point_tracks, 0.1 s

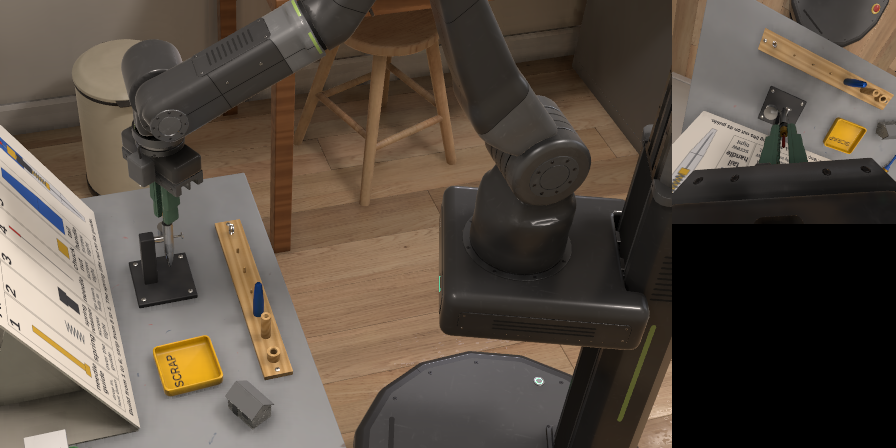R -234 -19 1539, -4 73 69, 72 50 -48, 9. Camera 1991, 5 -73 -69
0: (159.5, 141.6, 1.456)
1: (158.1, 204.2, 1.546)
2: (171.9, 214.7, 1.532)

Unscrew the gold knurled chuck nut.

0: (159.5, 141.6, 1.456)
1: (159.3, 206.6, 1.542)
2: (170.9, 212.3, 1.535)
